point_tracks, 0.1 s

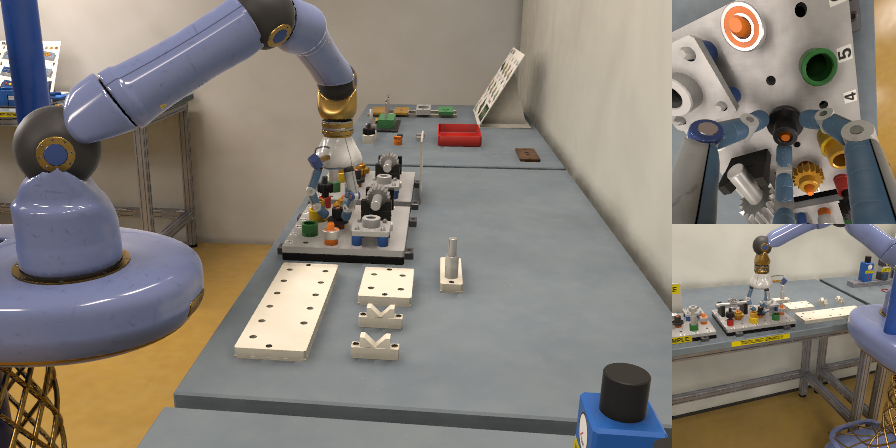R 5 -27 1412, 1 96 29, -54 -24 81, 36, tips 0 -26 146, 23 13 147, -22 13 147. Base. Camera 446, -1 -95 -30
0: (336.9, 149.2, 1.377)
1: (345.3, 212.8, 1.389)
2: (329.9, 206.3, 1.435)
3: (0.000, -0.026, 0.146)
4: (0.023, 0.013, 0.147)
5: (-0.022, 0.013, 0.147)
base: (0.000, 0.000, 0.000)

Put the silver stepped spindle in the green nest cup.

0: (336.9, 146.8, 1.376)
1: (345.4, 210.5, 1.388)
2: (330.0, 204.0, 1.434)
4: (0.023, 0.014, 0.147)
